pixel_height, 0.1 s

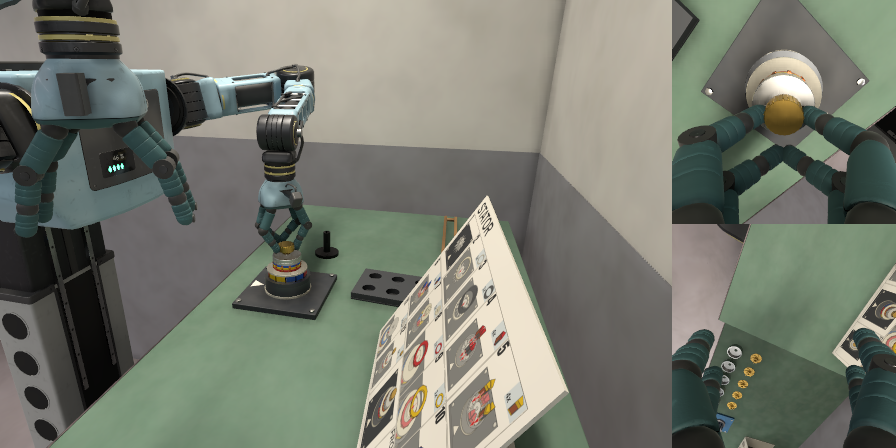R -209 130 385, 0 100 0, 97 0 24, 112, tips 19 -66 131, 19 66 131, -19 66 131, -19 -66 131. L -107 343 811, 0 100 0, -89 0 -45, 24, tips 18 20 130, 19 -20 131, -19 -6 125, -19 5 125. Base. Camera 451, 0 35 94, 100 0 0

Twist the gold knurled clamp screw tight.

R111209321t500500500i500500500m500500500r500500500 L288240109500579500485t500476490i500536481m500518491r500483491 B500500500
